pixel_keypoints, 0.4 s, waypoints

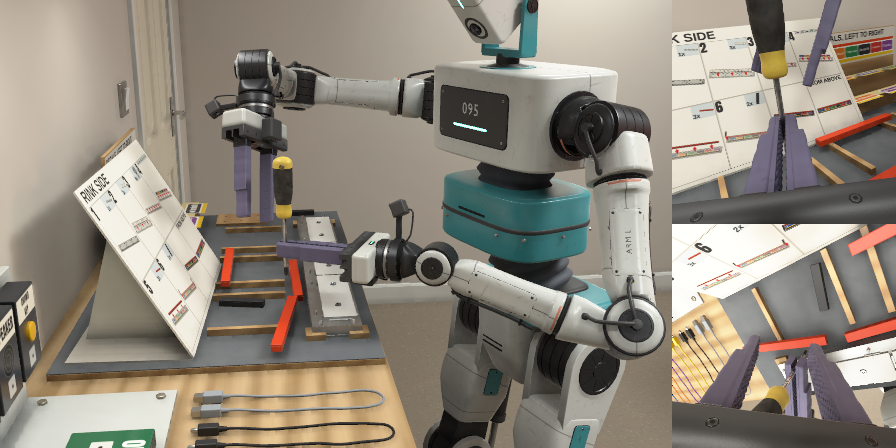R -137 -19 1300, 1 99 -16, 51 13 85, 54. L -85 42 1288, -94 -8 33, 34 -27 90, 5. Base. Camera 531, -1 -96 -28

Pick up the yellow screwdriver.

R419372452416484481429472488 L516545500452533498447537502 B500500500
